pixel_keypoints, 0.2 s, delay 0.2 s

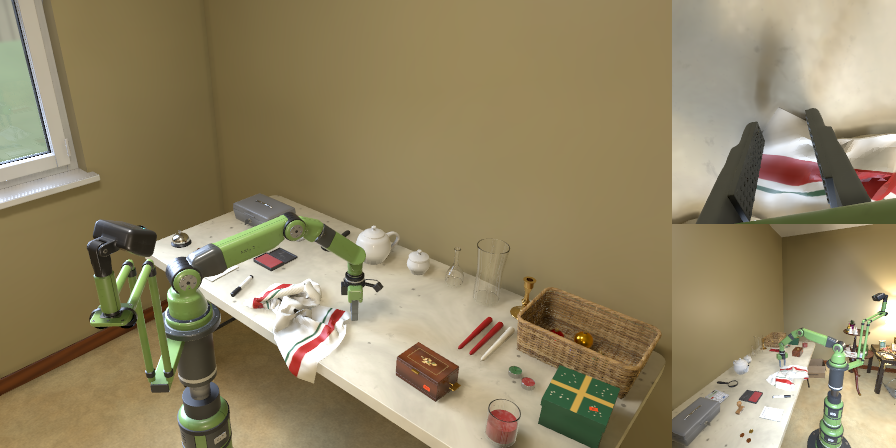R 62 311 1899, 0 89 45, 3 45 -89, 40. Camera 1153, 0 -89 -45

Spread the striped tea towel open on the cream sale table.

R518596504516634502517647507
